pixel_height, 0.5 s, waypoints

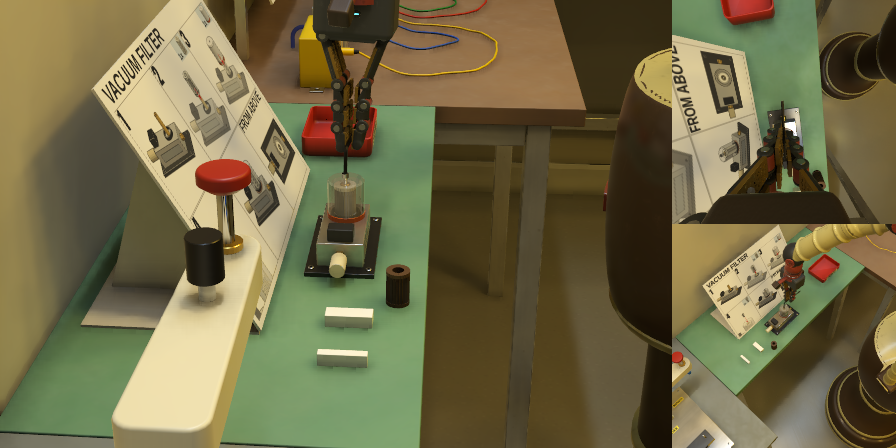R 13 489 1236, -4 100 -1, 98 4 -19, 2. Camera 616, 0 44 90, 100 1 0

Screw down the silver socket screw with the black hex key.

R361133128500545500498
